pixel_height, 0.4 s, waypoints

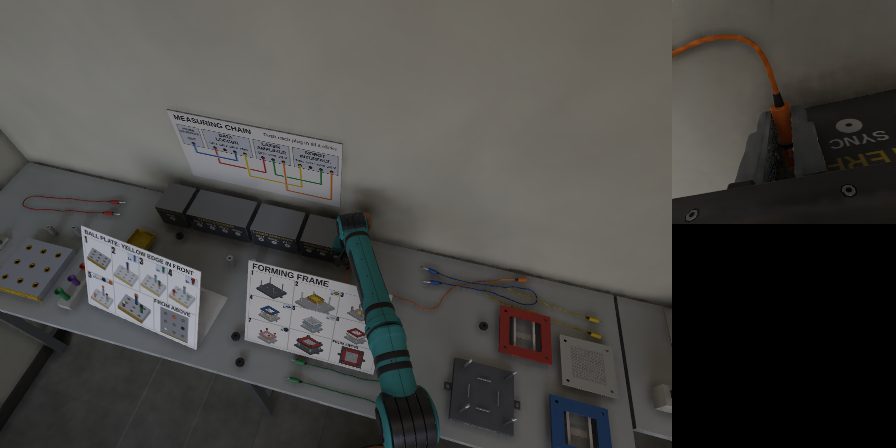R 62 1211 673, 0 100 -1, -97 0 26, 14. Base. Camera 1268, 1 82 57, 100 -1 0

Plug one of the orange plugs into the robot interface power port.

R348262057501500500520 B500500500
